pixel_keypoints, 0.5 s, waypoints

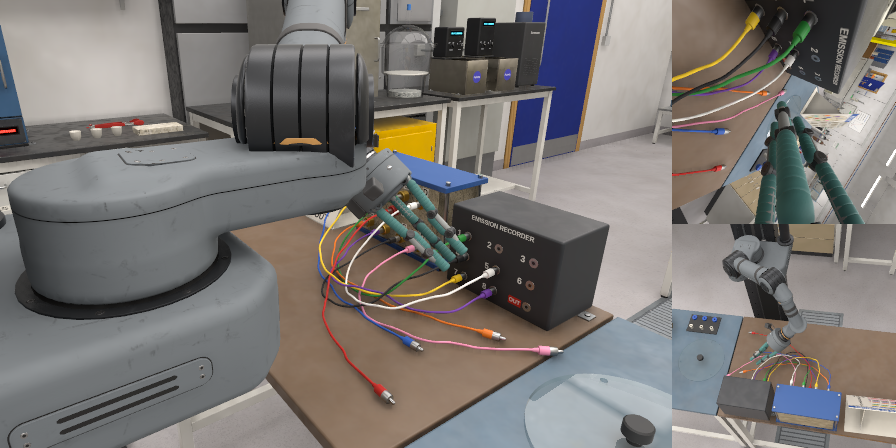R 186 50 796, 69 72 -8, 67 -59 44, 28. Base. Camera 473, 0 -93 -37

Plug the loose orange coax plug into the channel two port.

R563481515601575507620549502 B500500500
